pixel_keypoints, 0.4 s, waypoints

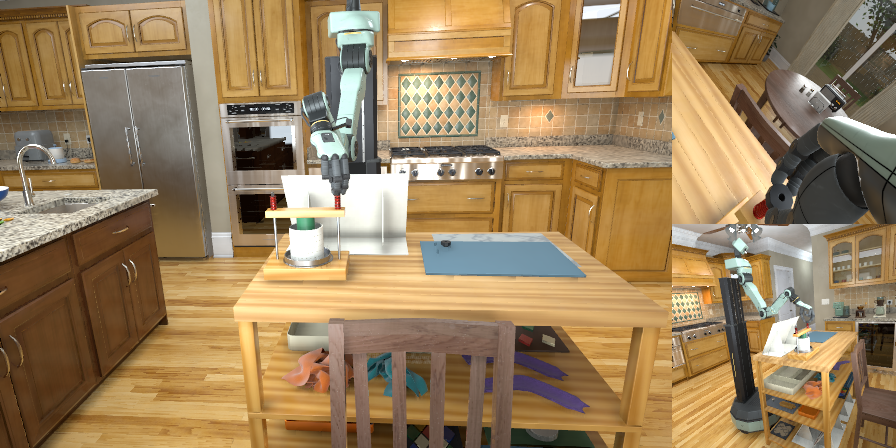R 3 -105 1259, 4 96 27, 27 25 -93, 24, tips 19 35 148, 31 78 149, 7 78 150, -13 51 68. Base. Camera 496, -3 -96 -27

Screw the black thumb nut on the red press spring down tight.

R498381499502443494498446505t502519494i498493498m500489496r500500499 B500500499
